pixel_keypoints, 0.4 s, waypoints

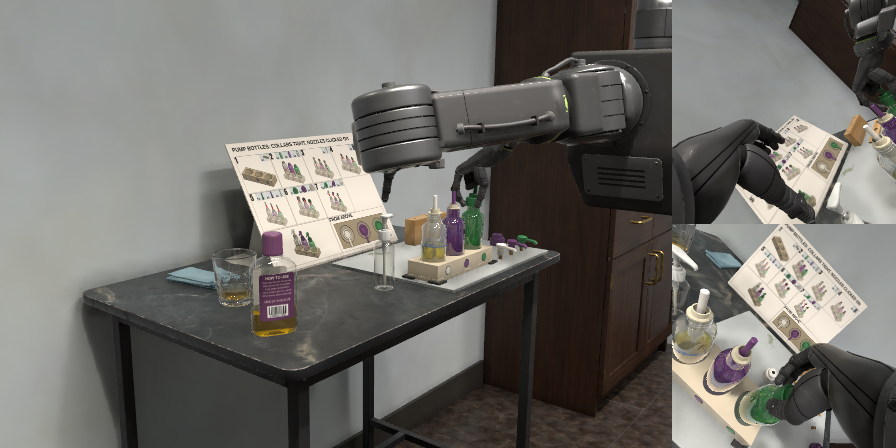R 285 -46 1477, 2 98 19, -80 -9 59, 20, tips 14 23 104, 19 52 104, 5 58 105, -8 37 47, -18 35 43. L 85 -86 1292, -7 62 78, 10 78 -62, 80, tips 13 7 104, 18 -86 105, 3 -85 106, -11 -86 103, -24 -86 87. Base. Camera 397, -1 -98 -20

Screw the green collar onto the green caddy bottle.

R633382500634469497629465503t498501500i501503501m500499500r500498505l501498504 L553359500548458501541401499t501500500i500500500m500500500r500500500l500500500 B500500500
